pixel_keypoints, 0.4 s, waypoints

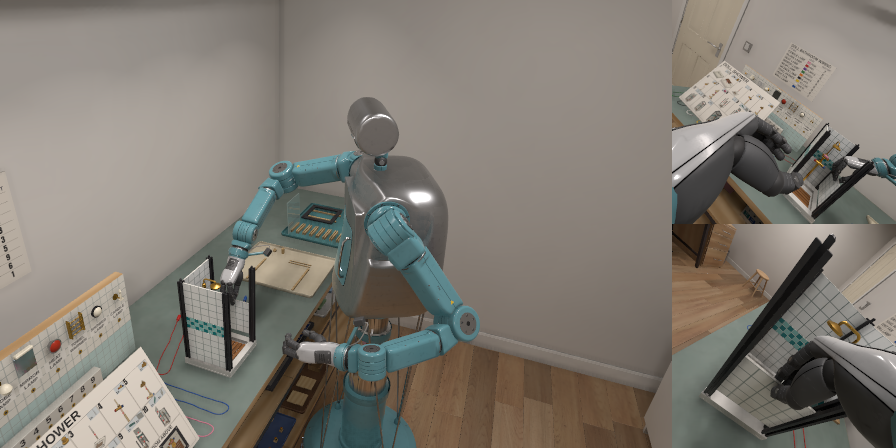R -335 245 1583, -8 92 38, -37 33 -87, 0, tips 15 40 124, 22 53 125, 5 55 125. L -98 291 1273, -45 -19 87, 89 -17 43, 31, tips 15 -23 125, 21 -70 125, 4 -70 125. Base. Camera 1125, 6 -89 -46

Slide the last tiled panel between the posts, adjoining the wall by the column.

R396569505t502511496i499492497m499497498 L481694500469663499453668501t500500500m500500500 B500500500
